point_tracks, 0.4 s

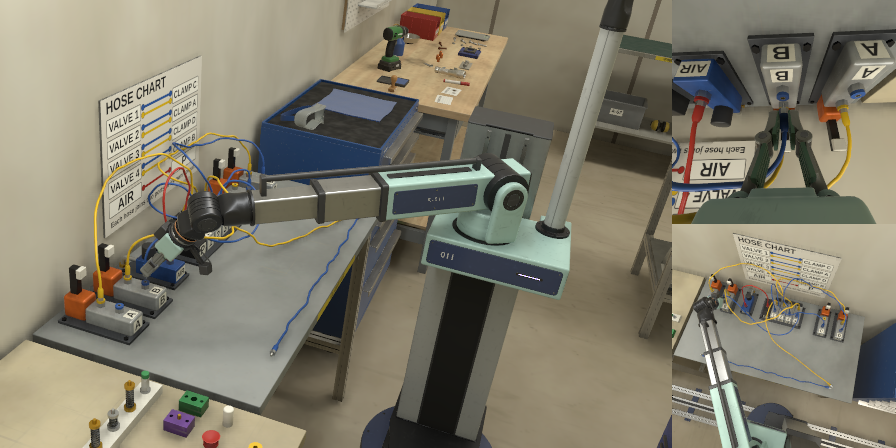R -437 102 1657, -66 56 50, -30 42 -86, 11. Base. Camera 1020, 12 -88 -46
0: (177.0, 238.3, 1.597)
1: (152.5, 263.4, 1.670)
2: (145.7, 269.6, 1.644)
base: (0.000, 0.000, 0.000)

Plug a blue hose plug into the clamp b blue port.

0: (176.6, 243.0, 1.605)
1: (151.1, 268.8, 1.673)
2: (146.7, 272.9, 1.656)
